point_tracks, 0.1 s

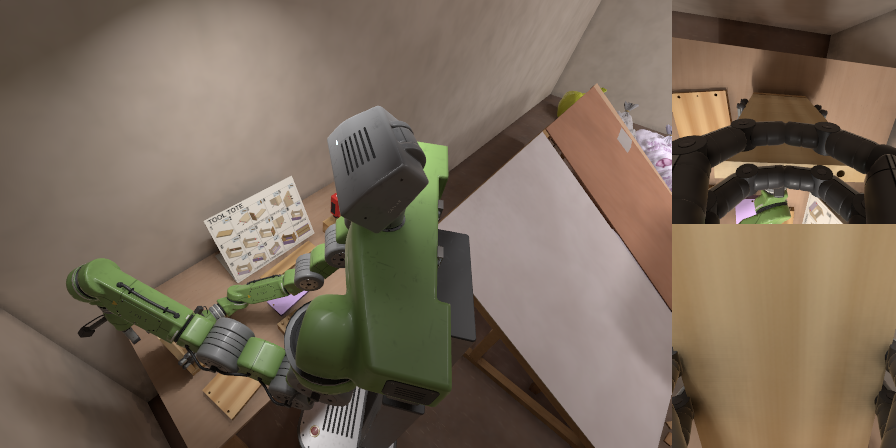R -528 395 1018, -70 53 -48, -71 -53 45, 126, tips 18 -76 144, 18 76 144, -18 75 145, -18 -76 144. L -533 284 854, -10 66 75, -76 -53 37, 0, tips 18 5 129, 18 -5 129, -18 -4 130, -18 5 130. Base. Camera 1158, 3 -68 -74
0: (204.6, 320.4, 1.076)
1: (182.3, 362.1, 0.985)
2: (160.6, 329.9, 1.051)
3: (0.018, -0.076, 0.144)
4: (0.018, 0.076, 0.144)
5: (-0.018, 0.075, 0.145)
6: (-0.018, -0.076, 0.144)
10: (120.0, 307.7, 0.764)
11: (136.0, 325.6, 0.857)
12: (139.9, 330.4, 0.850)
13: (0.018, 0.005, 0.129)
14: (0.018, -0.005, 0.129)
15: (-0.018, -0.004, 0.130)
16: (-0.018, 0.005, 0.130)
base: (0.000, 0.000, 0.000)

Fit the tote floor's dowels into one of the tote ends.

0: (205.2, 320.9, 1.079)
1: (182.7, 362.1, 0.990)
2: (161.8, 330.9, 1.054)
3: (0.018, -0.054, 0.150)
4: (0.019, 0.047, 0.151)
5: (-0.017, 0.031, 0.151)
6: (-0.017, -0.039, 0.153)
10: (120.4, 299.5, 0.778)
11: (139.1, 318.7, 0.871)
12: (142.3, 323.6, 0.862)
13: (0.018, -0.014, 0.113)
14: (0.018, 0.025, 0.103)
15: (-0.018, 0.027, 0.100)
16: (-0.018, -0.025, 0.101)
